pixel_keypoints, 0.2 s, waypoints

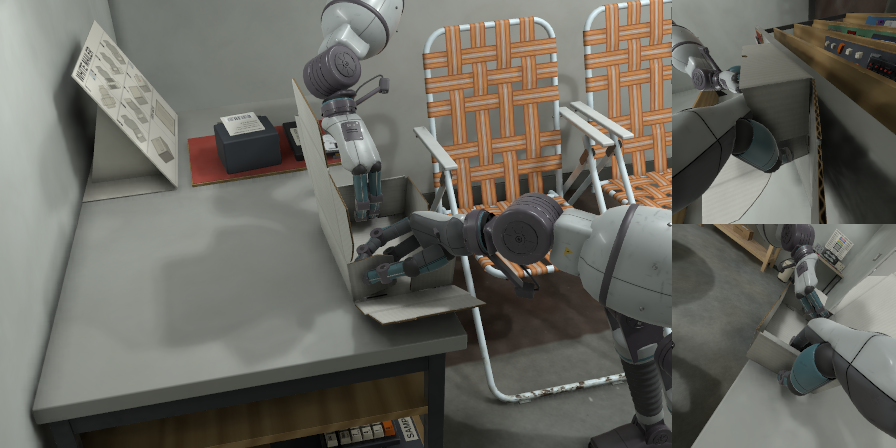R 51 -34 1330, 6 86 50, 21 48 -85, 4, tips 22 56 150, 29 80 153, 6 81 152. L 54 70 1100, -88 47 7, 19 48 -85, 0, tips 25 -49 153, 34 -66 154, 5 -65 155. Base. Camera 1470, -6 -86 -50

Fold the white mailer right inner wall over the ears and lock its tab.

R505386498508471497510478500t499503500i500498500m500498500 L579515498512575499509564499t497485494i495510495m501504498 B500500500
